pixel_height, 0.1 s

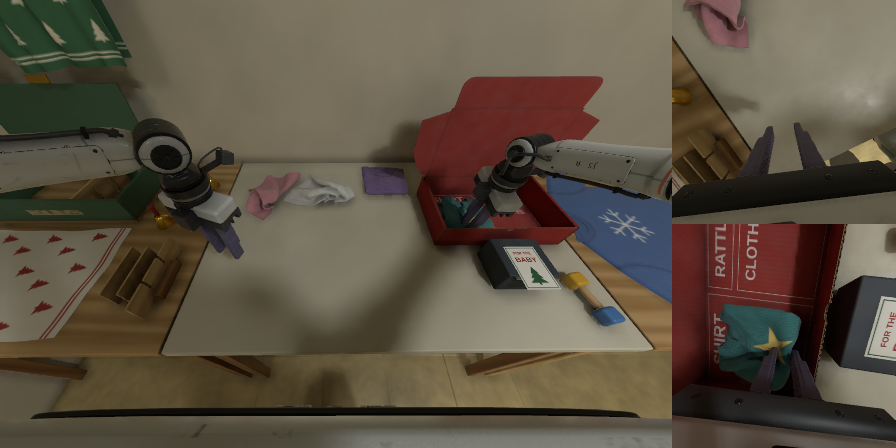R 394 510 429, 0 100 9, -1 9 -100, 25. L -246 431 287, 0 100 -1, 94 0 -35, 37. Base. Head 0 50. Camera 552, 0 77 64, 100 0 0

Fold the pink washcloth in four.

R470219059500500500500 L228248120 B500500500 E500500
